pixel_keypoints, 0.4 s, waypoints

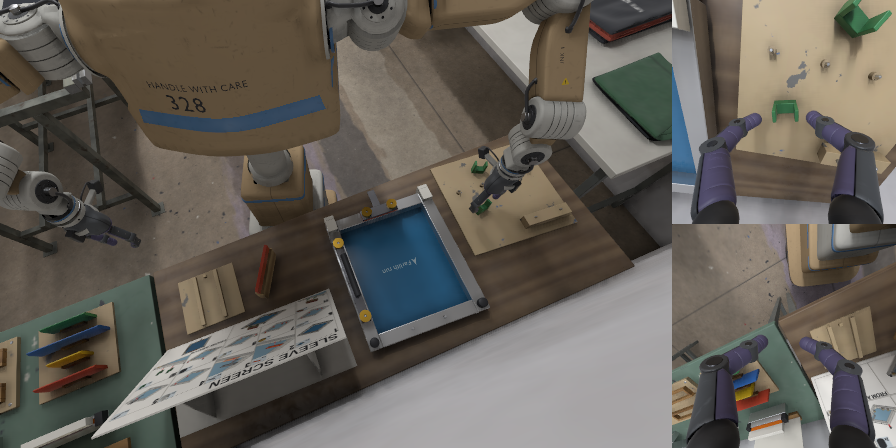R -491 42 759, 7 41 91, 99 8 -11, 37, tips 0 -27 146, 0 26 146. L 387 -57 850, 6 41 91, 85 -51 17, 52, tips 0 34 146, 0 -34 147. Base. Camera 836, -7 -41 -91

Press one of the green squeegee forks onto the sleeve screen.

R247493500277524500297528500t500500500i500501501 L663438532654465527637481530t500491500i500508500 B500500500
